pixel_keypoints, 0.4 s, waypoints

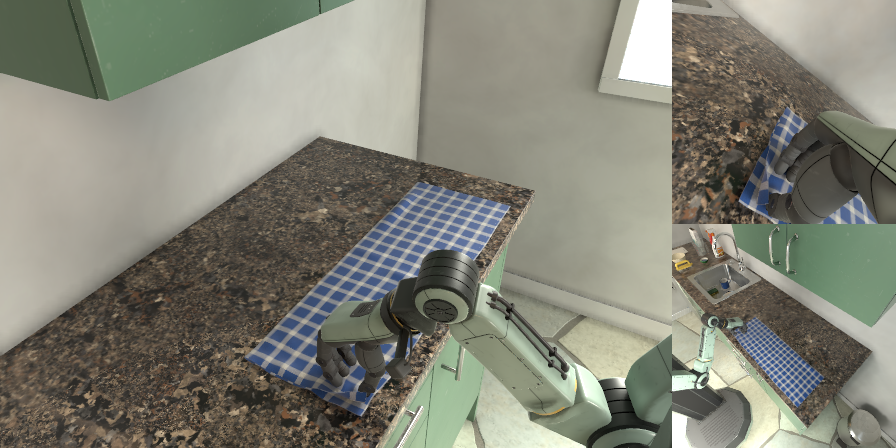R 23 236 817, 2 82 57, -84 -30 46, 26, tips 19 32 149, 27 77 150, 5 78 150, -16 77 146. Camera 681, -3 -82 -57

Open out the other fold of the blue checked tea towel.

R510643504520734507502720499t500508500i500493500m500492500r500494500
